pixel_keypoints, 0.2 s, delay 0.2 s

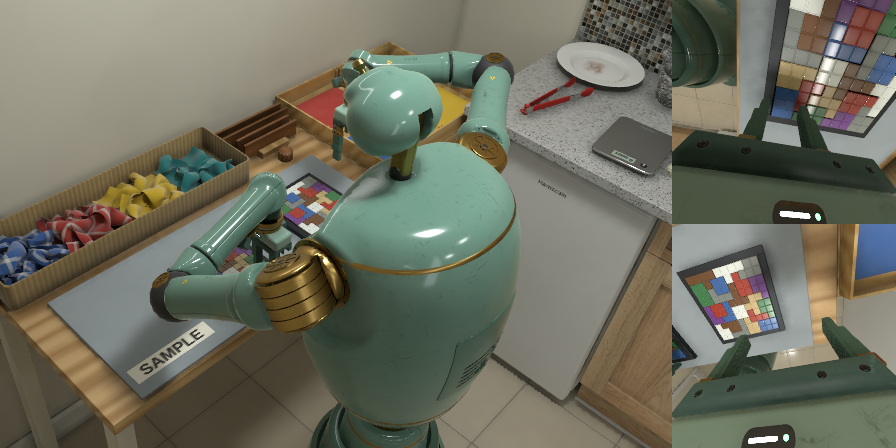R 40 -190 1789, -8 74 66, 67 -45 59, 101. L -155 91 1626, -8 74 66, -72 -50 48, 39. Base. Camera 1215, 9 -74 -67

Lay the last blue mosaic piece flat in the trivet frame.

R520320500 L430492494420543494438564494 B500500500
